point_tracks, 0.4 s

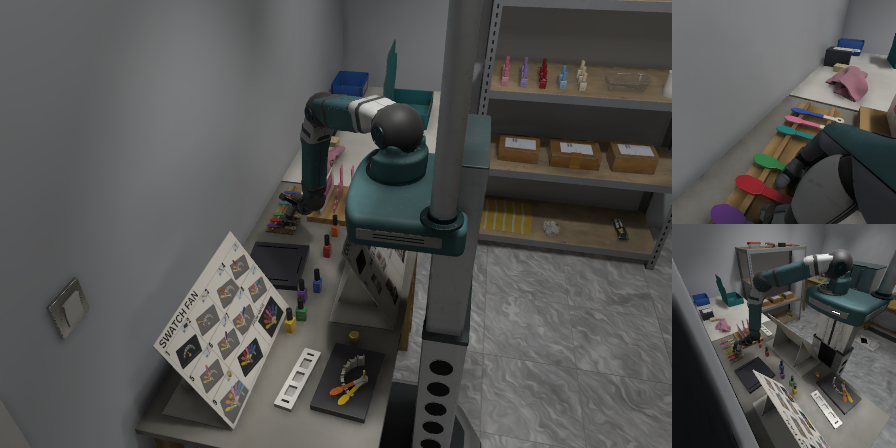R -185 -16 1978, -57 64 52, 15 -54 83, 11, tips 15 28 124, 15 65 126, 6 44 75. Base. Camera 1193, -3 -80 -60
0: (301.2, 196.2, 1.915)
1: (282.2, 220.9, 1.965)
2: (284.1, 216.2, 1.991)
3: (0.015, 0.028, 0.124)
4: (0.015, 0.065, 0.126)
5: (0.006, 0.044, 0.075)
base: (0.000, 0.000, 0.000)

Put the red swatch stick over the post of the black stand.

0: (301.4, 196.5, 1.916)
1: (282.7, 220.6, 1.969)
2: (284.2, 217.1, 1.989)
3: (0.015, 0.033, 0.124)
4: (0.015, 0.059, 0.125)
base: (0.000, 0.000, -0.001)
